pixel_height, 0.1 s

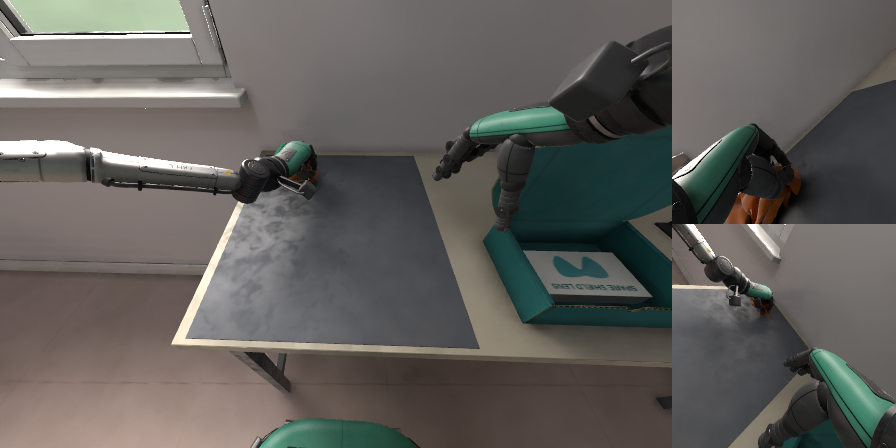R 180 213 247, -1 100 -1, -38 1 93, 96, tips 15 -10 124, 21 104 125, 4 103 126, -12 105 122, -28 102 104. L -67 359 514, 22 82 53, -32 57 -76, 0, tips 16 -41 123, 17 -54 124, 7 -45 63, -10 -43 56, -22 -42 51. Base. Head 3 34. Camera 395, -1 74 67, 100 1 0

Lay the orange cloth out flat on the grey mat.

R469193182t500500500i500500500m500501500r500500500l500501499 L310164057499503500500t503470484i506528484m500500500r501500500l501500500 B500500500 E501500
